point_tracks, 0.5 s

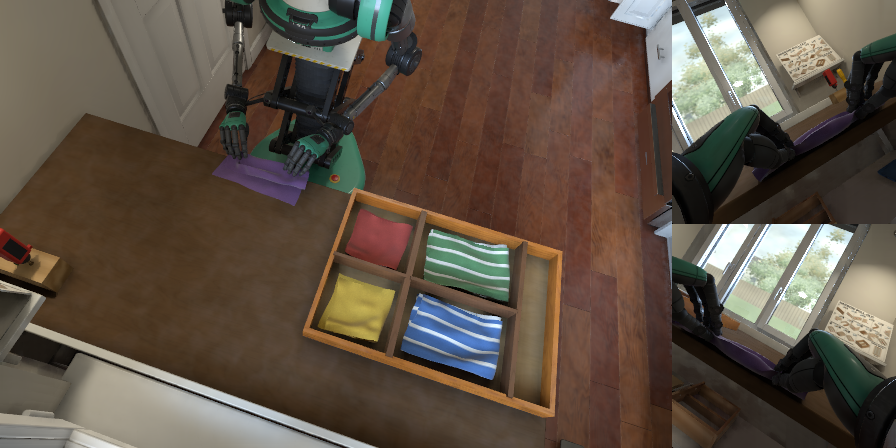R -279 -210 1231, 11 98 15, 3 15 -99, 1, tips 16 33 127, 21 48 125, 4 49 126, -13 47 122, -28 49 109. L -142 -168 1219, -62 76 21, 26 -6 96, 0, tips 15 -36 126, 21 -50 125, 4 -48 126, -12 -47 122, -27 -49 109. Base. Camera 1764, 7 -47 -88
0: (236.7, 112.6, 1.213)
1: (243.1, 153.4, 1.241)
2: (241.8, 153.3, 1.221)
3: (0.016, 0.033, 0.127)
4: (0.021, 0.048, 0.125)
5: (0.004, 0.049, 0.126)
6: (-0.013, 0.047, 0.122)
7: (-0.028, 0.049, 0.109)
10: (311.9, 134.3, 1.194)
11: (288.9, 166.9, 1.229)
12: (286.4, 166.4, 1.210)
13: (0.015, -0.036, 0.126)
14: (0.021, -0.050, 0.125)
15: (0.004, -0.048, 0.126)
16: (-0.012, -0.047, 0.122)
17: (-0.027, -0.049, 0.109)
base: (0.000, 0.000, 0.000)

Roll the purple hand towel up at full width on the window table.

0: (232.2, 112.5, 1.179)
1: (241.7, 153.0, 1.228)
2: (240.1, 154.2, 1.210)
3: (0.016, 0.048, 0.123)
4: (0.021, 0.044, 0.124)
5: (0.004, 0.044, 0.123)
7: (-0.027, 0.049, 0.109)
10: (309.4, 134.7, 1.161)
11: (288.3, 166.8, 1.217)
12: (285.5, 167.6, 1.199)
13: (0.015, -0.048, 0.122)
14: (0.020, -0.045, 0.123)
15: (0.005, -0.044, 0.124)
16: (-0.012, -0.048, 0.122)
